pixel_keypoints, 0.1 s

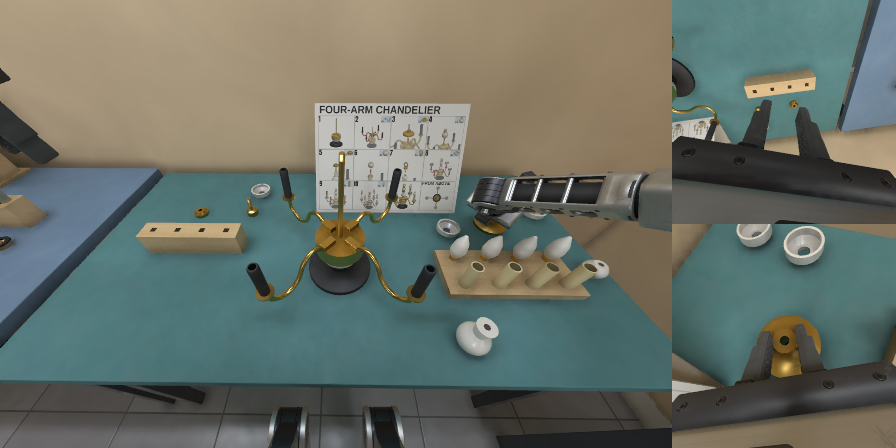R 445 -23 633, 58 19 79, 58 59 -57, 27. L -353 -89 255, -9 54 84, -94 -33 11, 30. Base. Head 0 46. Camera 475, 0 -70 -72

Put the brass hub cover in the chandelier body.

R656467493654482482661488506 L084165501 B500500500 E501499
